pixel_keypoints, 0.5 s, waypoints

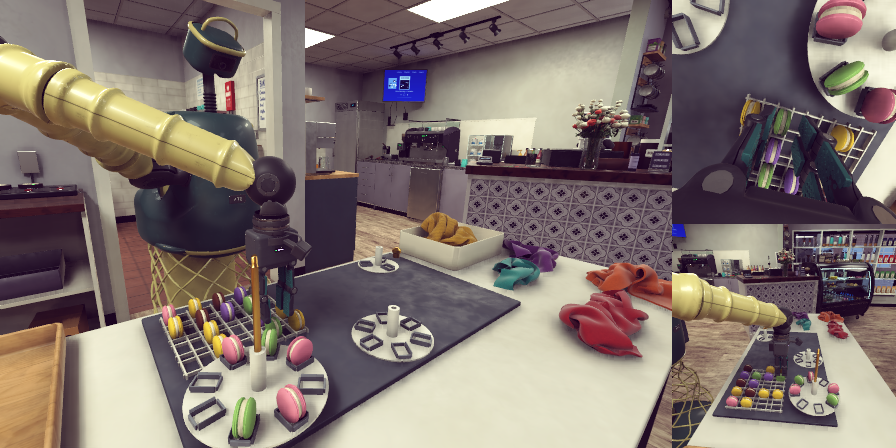R -117 152 603, -2 97 24, -80 13 -59, 33. Camera 1180, 2 -97 -24

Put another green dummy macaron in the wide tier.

R435559518450640517425653518
